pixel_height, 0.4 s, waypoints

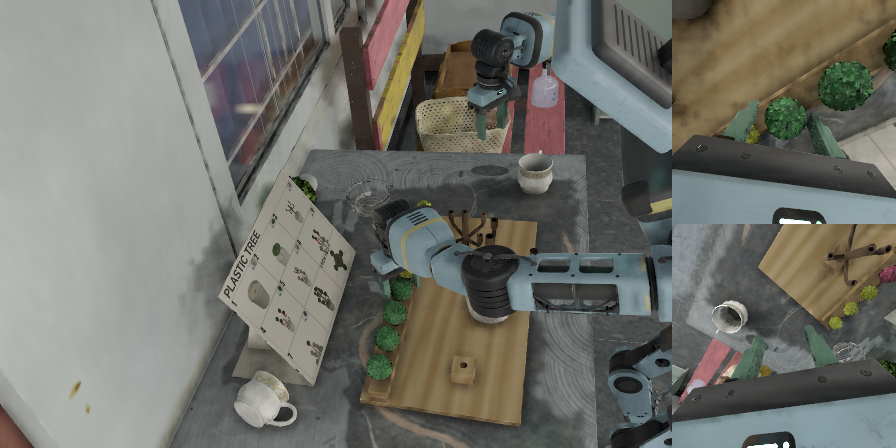R 245 893 1368, 0 100 0, -80 0 -60, 56. L -9 1096 1070, 0 100 0, -88 0 -48, 68. Base. Camera 1164, -9 63 77, 99 14 0

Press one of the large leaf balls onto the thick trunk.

R491128272 L401288069500500500471
